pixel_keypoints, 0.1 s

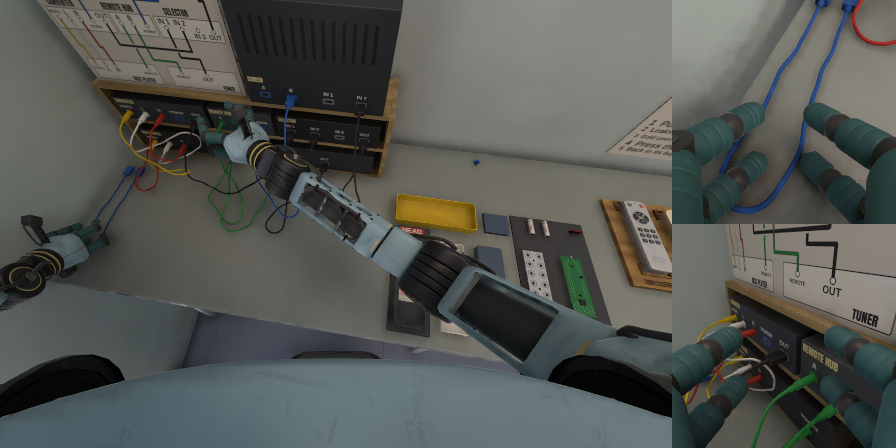R -245 -215 580, -72 -59 37, 70 -62 36, 49, tips 19 -33 131, 19 33 131, -19 33 131, -19 -33 131. L -593 20 662, -18 -40 90, 97 -20 11, 23, tips 19 19 131, 19 -19 131, -19 -19 131, -19 19 131. Base. Head 0 60. Camera 1414, 0 -49 -87

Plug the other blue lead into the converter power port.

R418388500369360498398334502t500500500i500499500m500500500r500500500 L218549499266508500244514499i500500500m500500500r500499500 B500500500
